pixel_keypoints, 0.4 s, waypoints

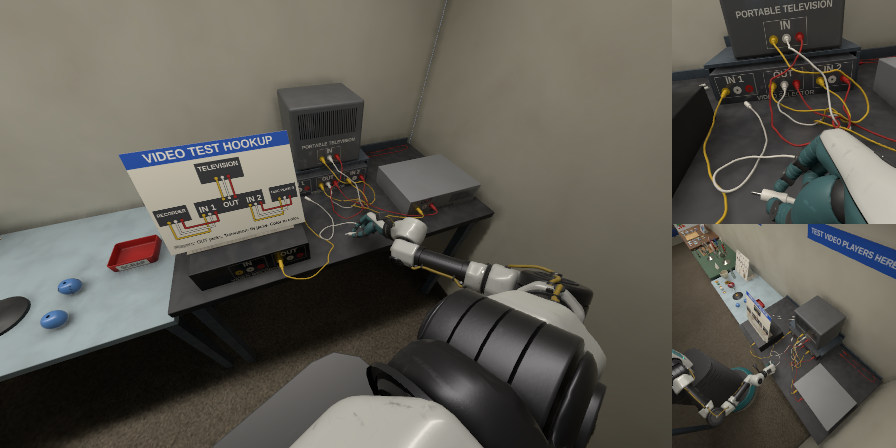R 69 31 809, -69 48 54, -2 -76 65, 0, tips 17 36 124, 16 57 126, 7 45 64, -10 43 57, -22 42 52. Base. Head -38 45. Camera 669, 1 -69 -73

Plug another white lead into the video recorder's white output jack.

R545493468517516481518510482t500505499i500495498m500500501r500500500l500500500 B500500500
